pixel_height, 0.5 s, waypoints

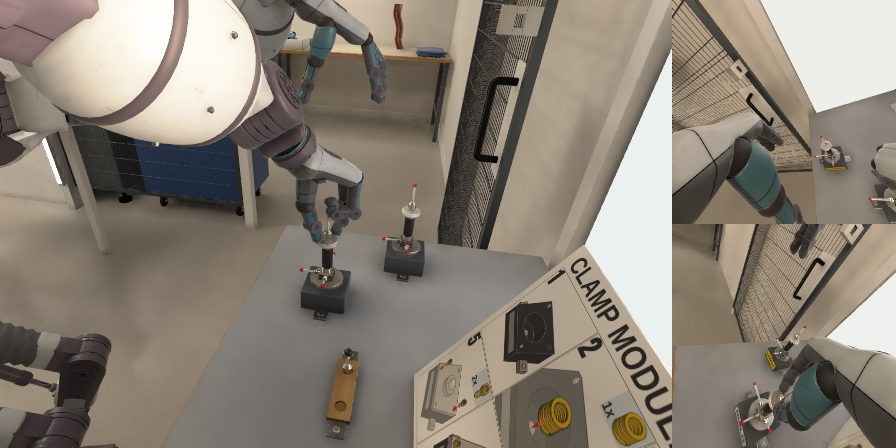R -2 344 553, 0 100 0, 85 0 53, 7, tips 22 39 153, 25 77 155, 9 55 87. L 16 162 734, 0 100 0, -97 0 -24, 119, tips 21 14 152, 30 -130 154, 6 -130 154. Base. Camera 496, 2 52 86, 100 -3 0

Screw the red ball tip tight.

R327228152500500500493t491513499i510487499m500500500
